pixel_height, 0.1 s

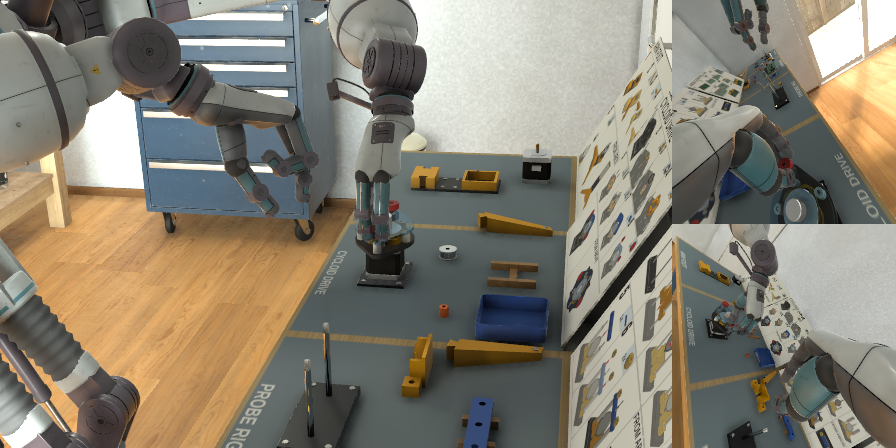R -81 432 1180, 29 95 -13, 85 -20 48, 11, tips 22 36 153, 23 81 155, 9 54 92. L 41 578 1426, 0 100 0, 14 0 99, 16, tips 22 -38 153, 34 -74 154, 9 -74 155. Base. Camera 691, -1 37 93, 100 4 0

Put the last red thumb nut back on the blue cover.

R284194258500500500501t500499500i500500500m499500500 L376225112500536500485t500485496i498506498m500508497 B500500500
